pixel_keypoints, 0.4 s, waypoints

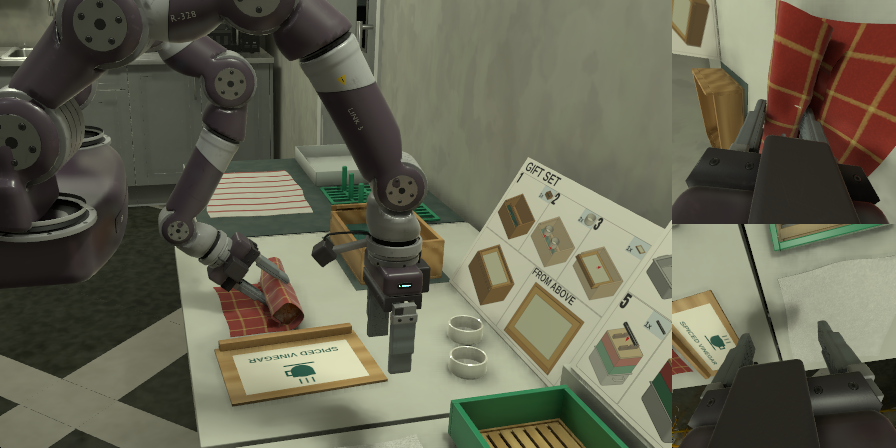R 69 158 947, -2 94 35, 24 35 -91, 85. L -120 122 1378, 73 55 40, -64 76 12, 46. Base. Camera 1486, 2 -94 -35

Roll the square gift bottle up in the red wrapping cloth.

R555552500 L381554501426618502447568498 B500500500
